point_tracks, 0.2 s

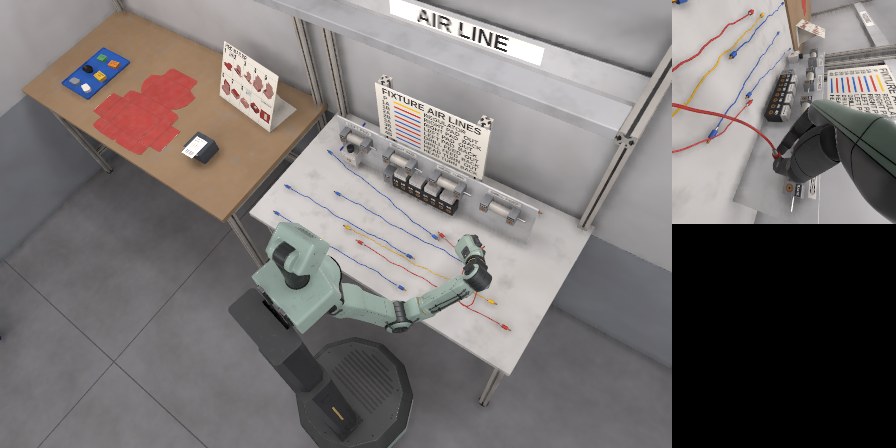R 519 93 1851, 66 -5 75, -59 -65 48, 1, tips 18 41 149, 22 67 151, 8 53 81, -13 49 73. Base. Camera 1925, -15 -49 -86
0: (461.7, 251.8, 1.761)
1: (479.3, 250.5, 1.846)
2: (475.1, 246.7, 1.856)
3: (0.018, 0.041, 0.149)
4: (0.022, 0.067, 0.151)
5: (0.008, 0.053, 0.081)
6: (-0.013, 0.049, 0.073)
base: (0.000, 0.000, 0.000)

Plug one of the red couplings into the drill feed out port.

0: (461.5, 245.9, 1.776)
1: (477.7, 243.5, 1.864)
2: (473.4, 240.2, 1.874)
3: (0.019, 0.046, 0.147)
4: (0.023, 0.063, 0.149)
6: (-0.013, 0.050, 0.072)
